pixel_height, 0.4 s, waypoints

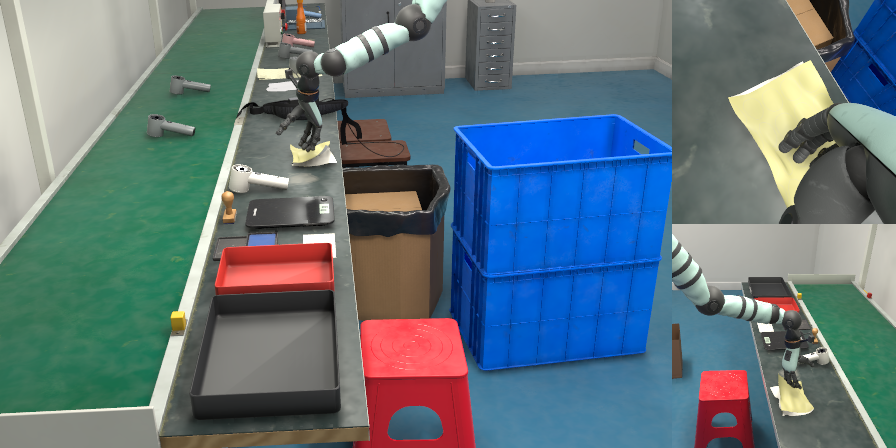R -157 709 2160, -62 77 -15, 61 59 53, 88, tips 15 -5 124, 25 98 126, 5 98 126, -15 98 122, -37 92 108. Base. Camera 792, -2 42 91, 100 4 0

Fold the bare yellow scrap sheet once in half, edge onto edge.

R295137081515469499508t500492498i501508499m500508500r499508500l498510496 B500500500
